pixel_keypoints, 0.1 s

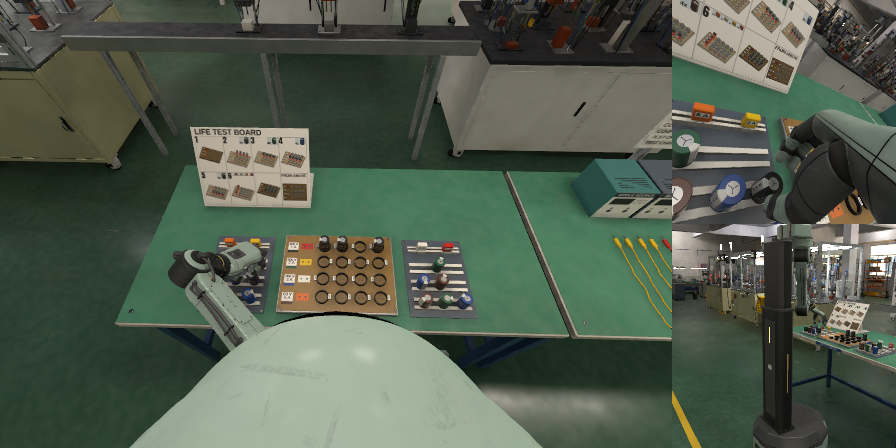R -271 144 920, 0 57 82, 60 -65 46, 45, tips 20 24 149, 31 88 150, 8 88 150, -13 48 79. Base. Head 0 55. Camera 928, 0 -57 -82

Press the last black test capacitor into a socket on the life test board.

R402539500405579500420556500t500500500m499499500r500500500 B500500500
